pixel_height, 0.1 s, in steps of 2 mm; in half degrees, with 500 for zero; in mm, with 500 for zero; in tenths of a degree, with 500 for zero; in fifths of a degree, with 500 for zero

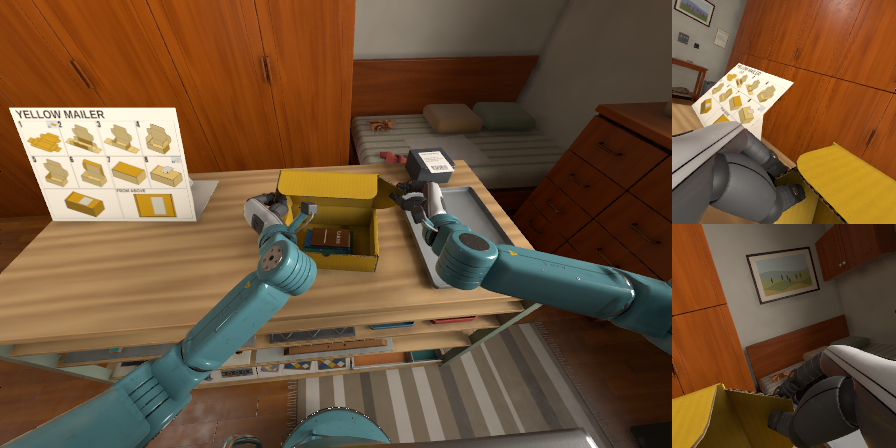R 133 351 402, -61 46 65, 64 -21 74, 0, tips 16 45 122, 24 55 125, 5 60 124. L -128 362 398, 21 40 89, 95 14 -29, 0, tips 22 -45 122, 20 -56 127, 4 -55 123. Base. Head -4 48. Camera 1332, 0 74 67, 100 0 0

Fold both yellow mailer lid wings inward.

R394194491500500500500t504526486i495480490m500492497 L279199484500500500500t503474485i498526488m500507496 B500500500
